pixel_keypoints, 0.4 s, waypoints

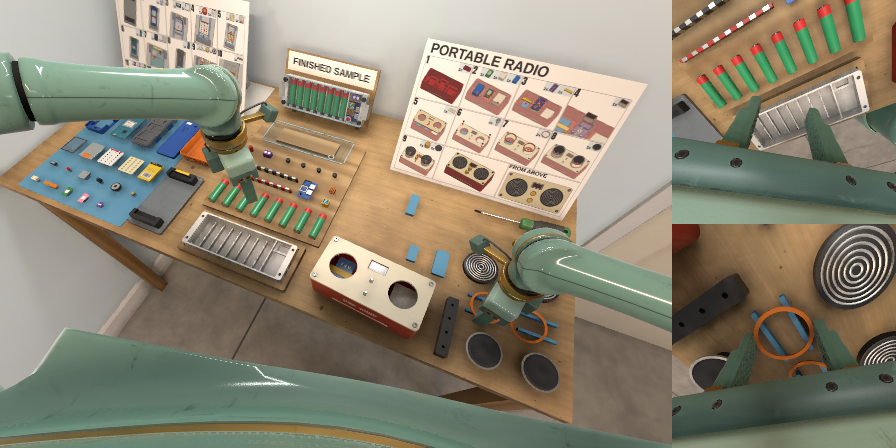R 297 160 624, 1 52 85, 64 -66 39, 63. L -178 -75 632, 0 52 86, 47 75 -45, 50. Base. Camera 638, 0 -53 -85

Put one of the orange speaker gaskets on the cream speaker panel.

R694563395650628413669580413
